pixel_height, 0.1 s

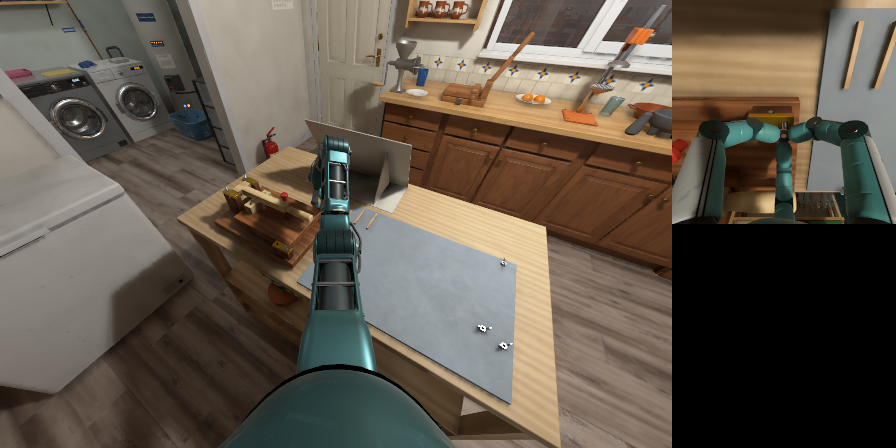R -39 512 595, 0 100 0, 49 0 -87, 12, tips 0 -14 136, 13 7 136, -12 7 136. Base. Head 2 46. Camera 603, 0 72 69, 100 0 0

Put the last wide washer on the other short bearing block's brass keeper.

R324204081500500500488t500502498i496498498m504498497 B500500500
